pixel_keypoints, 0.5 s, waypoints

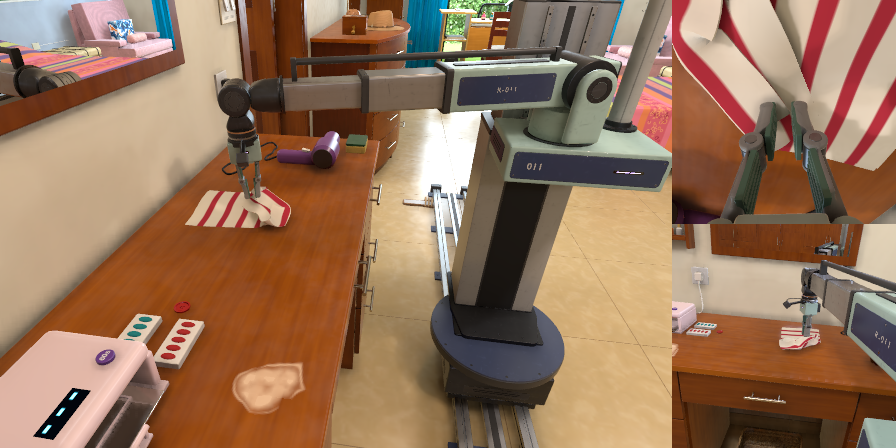R -207 -82 1020, 5 85 52, -98 14 -14, 13. Base. Camera 505, 1 -86 -52

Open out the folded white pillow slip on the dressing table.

R408397514422463514409466514 B500500500
